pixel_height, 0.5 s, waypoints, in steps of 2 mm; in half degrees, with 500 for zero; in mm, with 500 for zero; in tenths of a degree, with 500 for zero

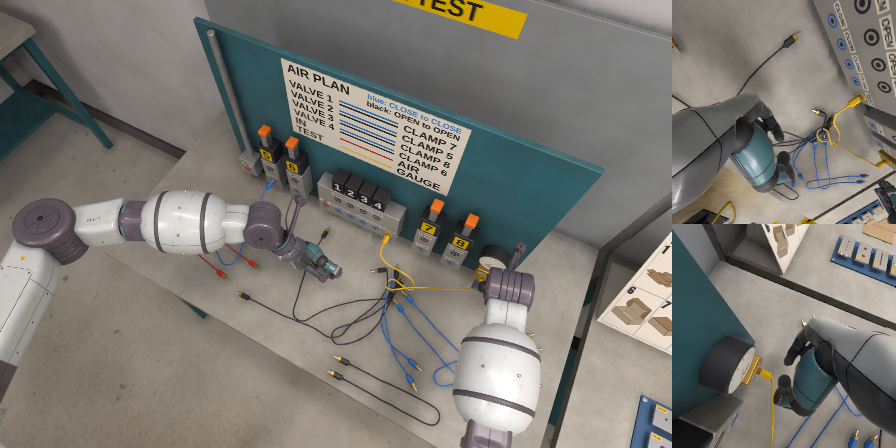R 347 1045 349, -30 83 46, 77 50 -40, 9, tips 24 37 133, 26 79 136, 9 55 93. L -20 1023 391, 83 30 -47, 21 -95 -22, 10, tips 24 -37 134, 26 -79 136, 8 -55 93. Base. Camera 1949, -3 88 47, 100 3 0

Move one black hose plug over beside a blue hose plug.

R484293452500500500501t500500500i500500500m500500500 L301277460533543539500t500500500i500500500m500500500 B500500500
